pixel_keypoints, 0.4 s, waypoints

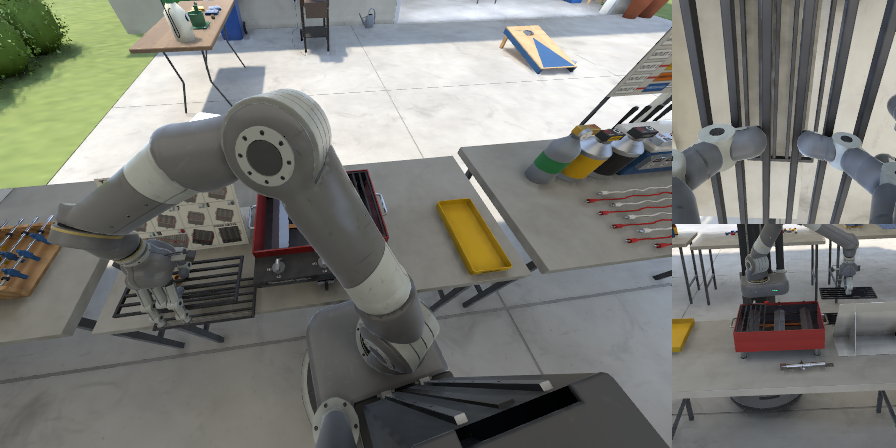R -420 165 615, 0 57 82, 13 81 -57, 24, tips 0 -26 160, 30 95 176, 0 21 161, -30 98 176. Base. Head -15 55. Camera 774, 0 -57 -82

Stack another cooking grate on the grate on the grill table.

R341582642364596613362610629t500522485i500500500m500468477r500500500 B500500500 E499500
